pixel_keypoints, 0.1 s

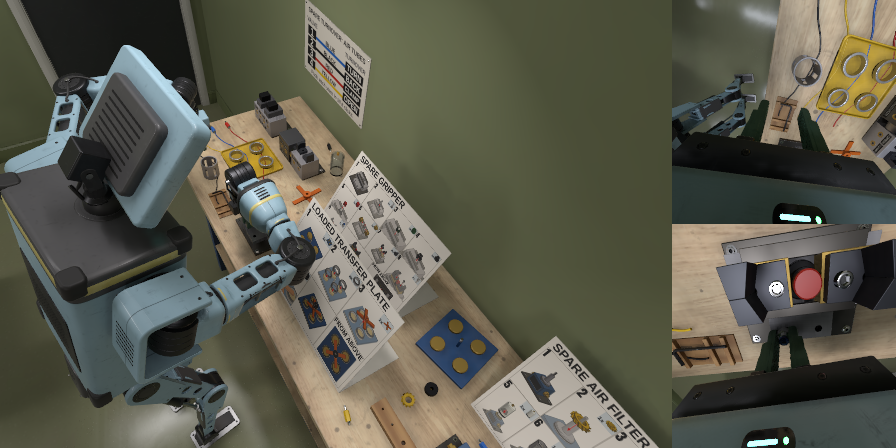R -281 -6 1414, -6 61 79, 59 66 -46, 15. L -449 -241 1421, -6 61 79, 86 -37 35, 41. Base. Camera 1170, 6 -61 -79

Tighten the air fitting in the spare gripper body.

R408459500411491499411499502 L352342500369382500351391500 B500500500
